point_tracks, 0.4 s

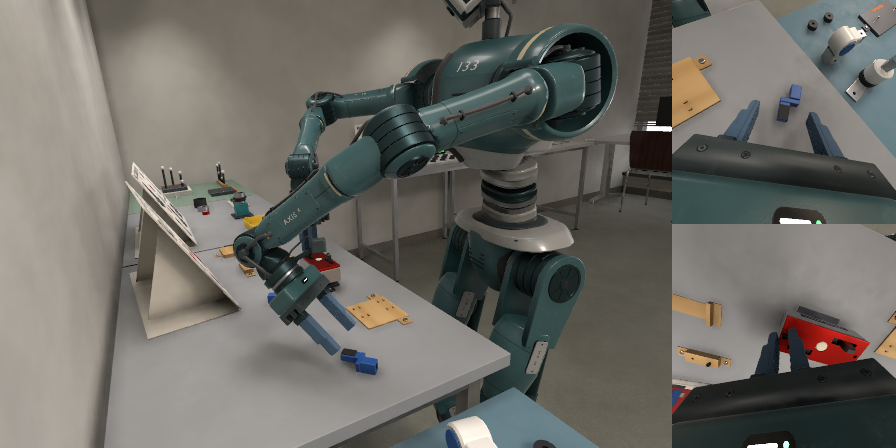R -68 59 1015, 8 95 31, 84 11 -53, 14. L 7 187 672, 70 71 -6, -37 29 -88, 66. Base. Camera 421, -7 -96 -28
0: (303.7, 201.0, 0.978)
1: (303.2, 245.1, 1.024)
2: (313.8, 246.9, 1.006)
10: (290.3, 281.9, 0.678)
11: (329.4, 347.1, 0.634)
12: (347.6, 320.0, 0.710)
base: (0.000, 0.000, 0.000)

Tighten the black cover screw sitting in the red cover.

0: (303.7, 201.0, 0.978)
1: (305.1, 245.4, 1.021)
2: (311.9, 246.6, 1.010)
10: (290.3, 281.8, 0.678)
11: (329.5, 347.0, 0.633)
12: (347.6, 319.9, 0.709)
